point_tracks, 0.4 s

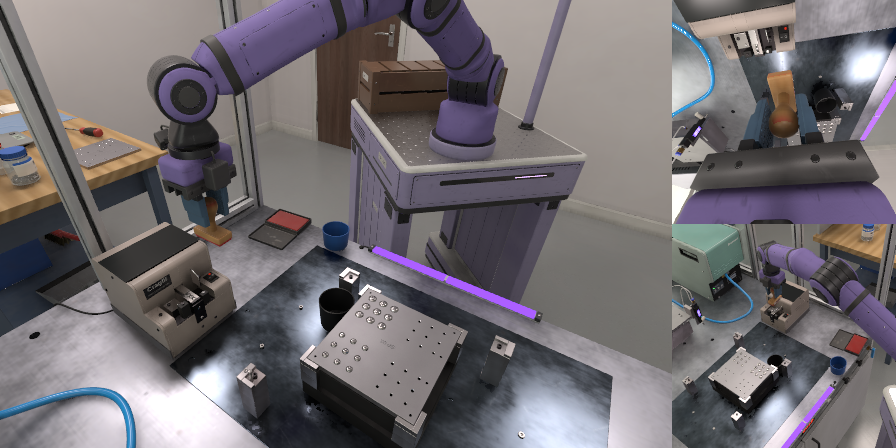R -204 -20 591, -1 83 56, 53 -47 71, 30. Camera 573, 1 -83 -56
0: (192.0, 138.6, 0.524)
1: (195.1, 217.4, 0.573)
2: (219.2, 203.5, 0.608)

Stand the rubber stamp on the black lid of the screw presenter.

0: (149.9, 132.2, 0.553)
1: (158.2, 206.5, 0.605)
2: (179.6, 195.9, 0.635)
